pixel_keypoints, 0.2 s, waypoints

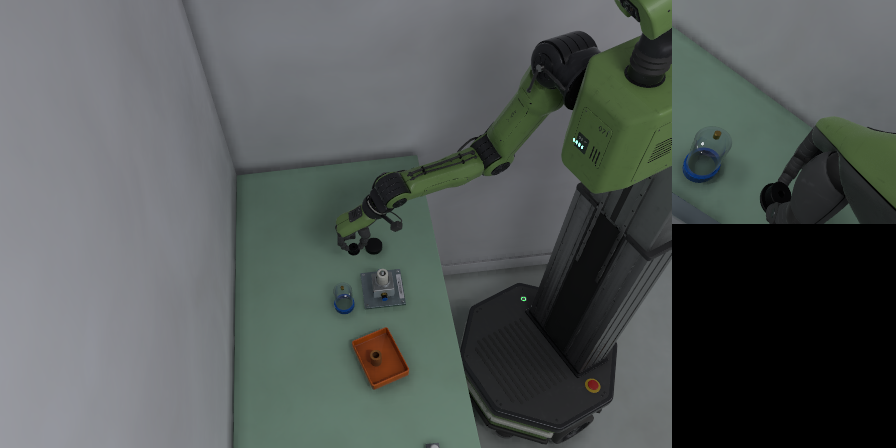R 44 58 1620, 7 59 81, -99 12 0, 10, tips 15 29 125, 15 63 125, 6 44 65, -10 41 57. Camera 1478, -7 -58 -81

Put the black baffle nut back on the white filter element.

R531506485537546486529548485t501512496i502487496m500501498r500500500
